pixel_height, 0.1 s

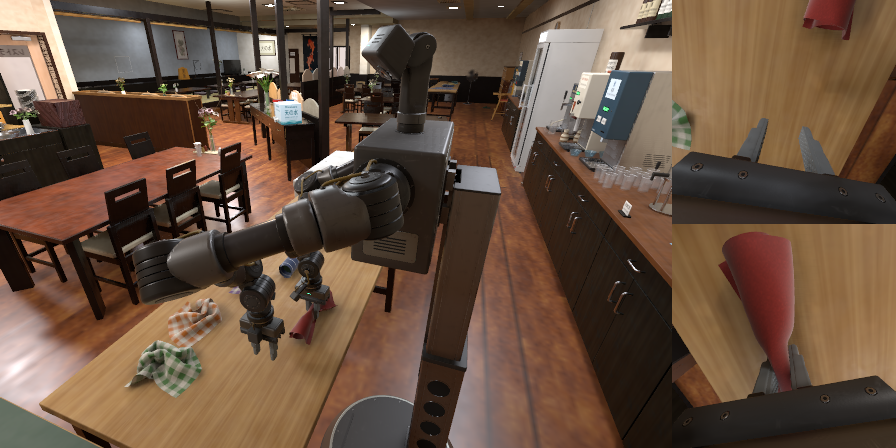R -76 807 900, 0 100 0, -93 0 37, 15. L -194 743 674, 0 100 0, 93 0 -37, 44. Base. Camera 841, 0 45 89, 100 0 0

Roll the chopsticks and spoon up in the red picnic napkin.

R312309047500500500496 L264351098 B500500500
